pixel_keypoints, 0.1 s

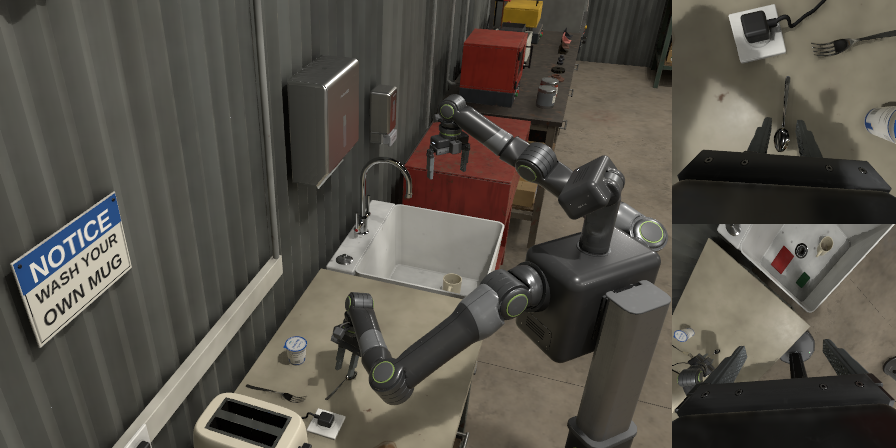R 347 -166 1972, 2 85 52, 92 -22 33, 110. L 26 424 1846, -19 94 28, -77 -32 55, 34. Camera 1386, -1 -85 -52

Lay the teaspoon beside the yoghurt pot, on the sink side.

R612367500591426500626414500 L515671505500719505513731505
